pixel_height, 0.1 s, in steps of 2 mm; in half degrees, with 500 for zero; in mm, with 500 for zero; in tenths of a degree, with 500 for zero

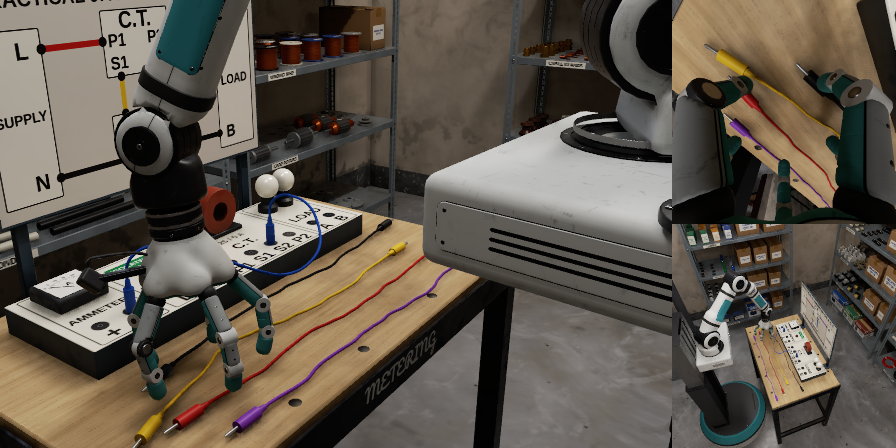R -152 426 680, 13 99 -9, 58 0 81, 119, tips 0 -67 147, 67 -22 147, 40 54 147, -40 55 147, -65 -21 147. Base. Camera 1267, 0 36 93, 100 1 0

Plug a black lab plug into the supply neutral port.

R199347427500500502482t500510500i491503500m494492500r506492500l510503500
